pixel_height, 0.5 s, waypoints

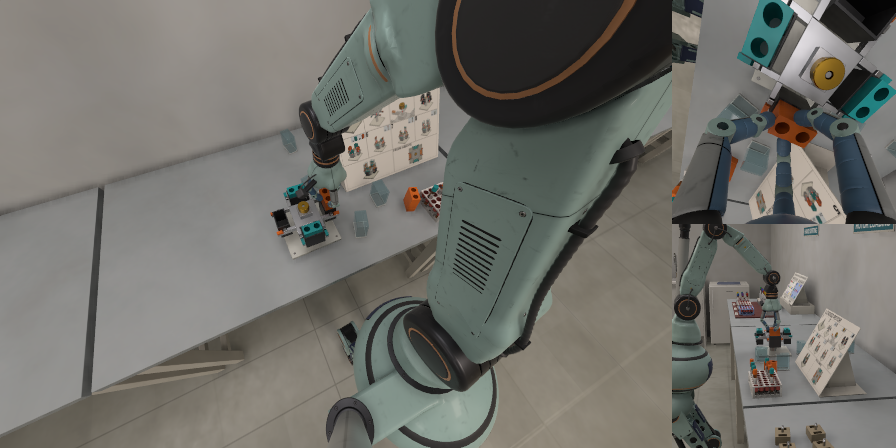R -22 514 379, -1 100 2, -38 -2 92, 26, tips 0 -20 145, 19 10 146, -20 11 146. Base. Camera 665, 0 87 50, 100 0 0

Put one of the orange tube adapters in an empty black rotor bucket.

R327199140500499501485t500512495i479492489m521493490 B501500500
